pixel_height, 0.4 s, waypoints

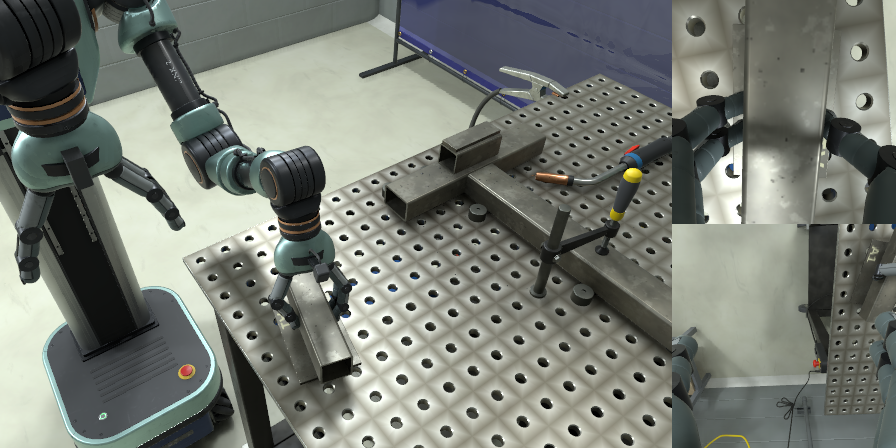R -244 414 413, 0 100 0, 83 0 56, 126, tips 0 -75 146, 12 74 147, -12 74 147. L -40 708 541, 10 96 -27, -93 0 -36, 44, tips 0 30 145, 12 -31 146, -12 -31 146. Camera 763, 0 69 72, 100 1 0

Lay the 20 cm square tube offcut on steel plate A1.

R102238349 L312319040500500500485t500472490i500522494m500522494
